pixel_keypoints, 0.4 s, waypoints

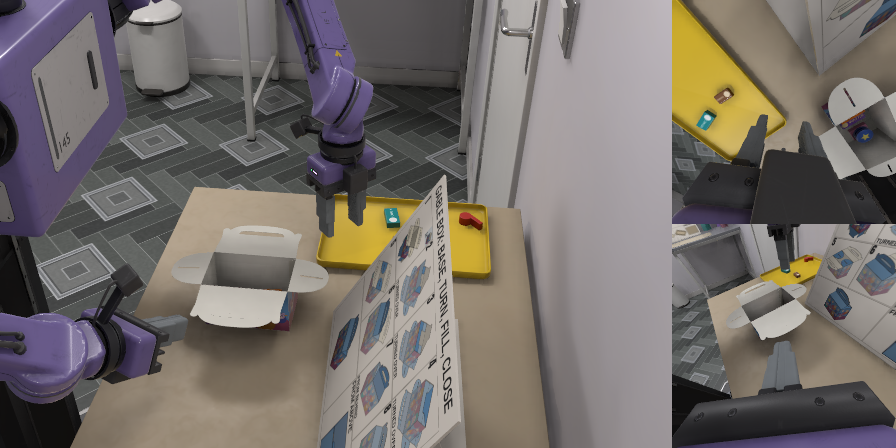R -204 132 995, 46 -3 89, 85 31 -43, 0. L 8 -5 1223, 0 81 59, -83 33 -46, 44. Base. Camera 837, 0 -81 -59

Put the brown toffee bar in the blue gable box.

R272677500332648501346659499 L552377546540489535557457551
